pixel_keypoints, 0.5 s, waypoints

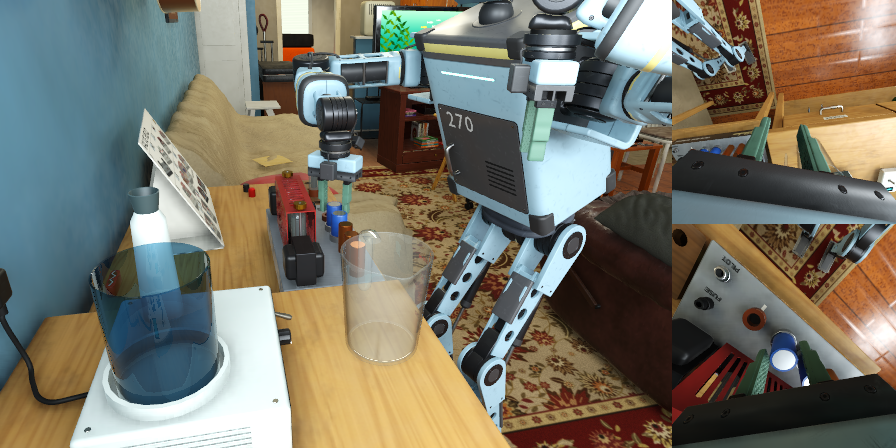R -3 -38 1039, -1 91 40, 92 17 -37, 43. L 281 -109 660, -1 92 40, -15 39 -91, 38. Base. Camera 496, 1 -92 -40

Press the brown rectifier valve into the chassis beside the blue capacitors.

R495352522487425532502436509 L710253500 B500500500
